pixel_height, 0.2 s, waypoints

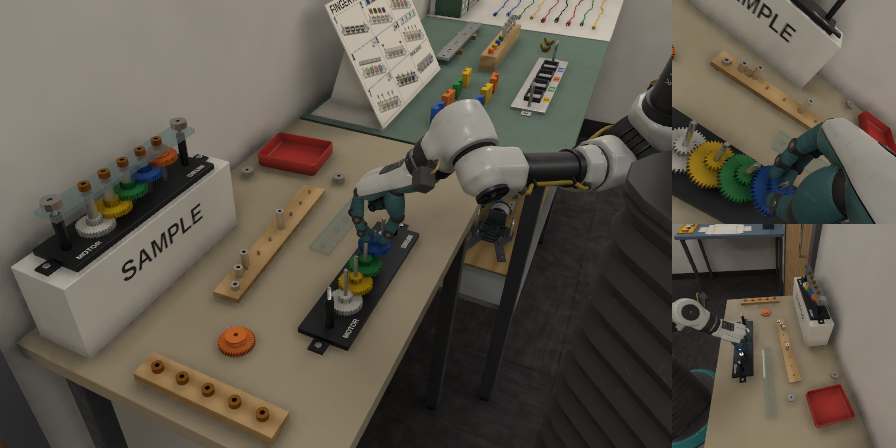R 62 541 707, -4 100 -2, -90 -2 44, 10, tips 15 34 125, 24 58 126, 7 60 125, -10 43 56, -22 41 51. Base. Camera 608, 0 59 81, 100 0 0

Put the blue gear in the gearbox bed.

R374236063500500500490t500510497i499495498m500496498r500500500l501500500 B500500500
